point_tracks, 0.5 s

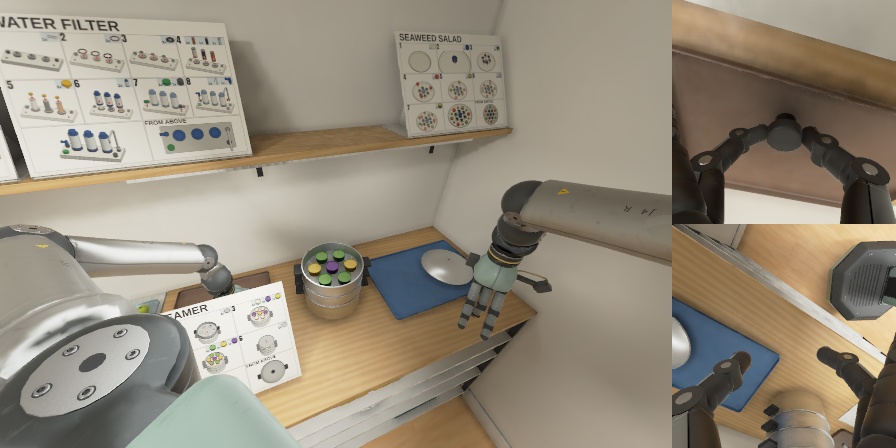R 357 193 568, -1 81 58, -54 49 -68, 62, tips 0 -41 145, 23 100 132, 0 39 146, -23 100 132. L -359 311 810, -7 68 73, -87 31 -38, 27, tips 0 24 144, 23 -97 134, 0 -21 146, -23 -96 135. Base. Head 36 35. Camera 769, 0 -81 -58
0: (495.8, 266.0, 0.498)
1: (477.5, 288.1, 0.596)
2: (473.9, 311.3, 0.540)
3: (0.000, -0.041, 0.145)
4: (0.023, 0.100, 0.132)
5: (0.000, 0.039, 0.146)
6: (-0.023, 0.100, 0.132)
10: (226.5, 294.2, 0.722)
11: (229.0, 312.1, 0.801)
12: (242.5, 306.1, 0.819)
13: (0.000, 0.024, 0.144)
14: (0.023, -0.097, 0.134)
15: (0.000, -0.021, 0.146)
16: (-0.023, -0.096, 0.135)
base: (0.000, 0.000, 0.000)
head: (0.621, 0.618)

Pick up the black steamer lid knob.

0: (496.0, 266.1, 0.498)
1: (477.6, 288.1, 0.596)
2: (473.9, 311.3, 0.540)
4: (0.023, 0.102, 0.129)
6: (-0.023, 0.102, 0.129)
10: (231.4, 279.6, 0.711)
11: (235.6, 298.4, 0.792)
12: (244.9, 294.3, 0.805)
13: (0.000, -0.004, 0.131)
14: (0.023, -0.086, 0.142)
15: (0.000, 0.020, 0.123)
16: (-0.023, -0.088, 0.140)
head: (0.619, 0.619)
